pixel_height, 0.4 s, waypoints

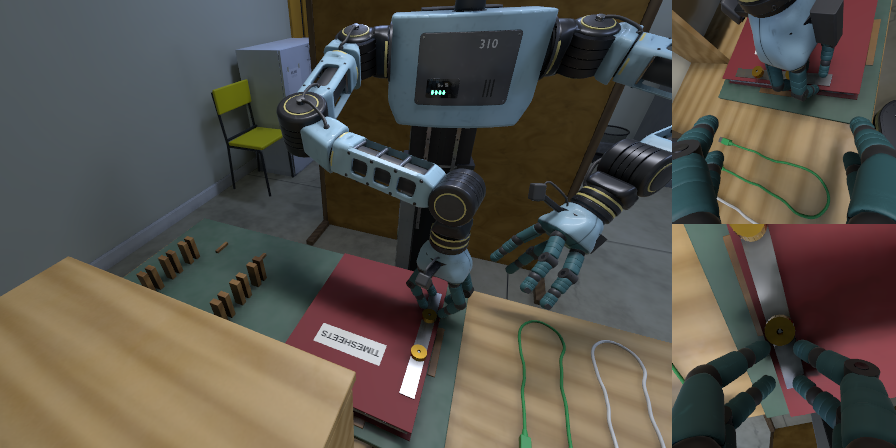R 166 464 405, 0 100 0, -78 0 63, 19, tips 19 -19 130, 19 16 130, -19 16 130, -19 -16 130. L 282 380 379, -64 74 -21, 12 37 92, 112, tips 18 66 131, 19 -66 131, -19 -67 131, -19 66 131. Base. Camera 519, -3 57 82, 100 5 0

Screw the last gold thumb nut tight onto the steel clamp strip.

R435301055500499500517t500493501i500510501m500510501r500490501 L519274140500500500500t500500500i500500500m500500500r500500500 B500500501
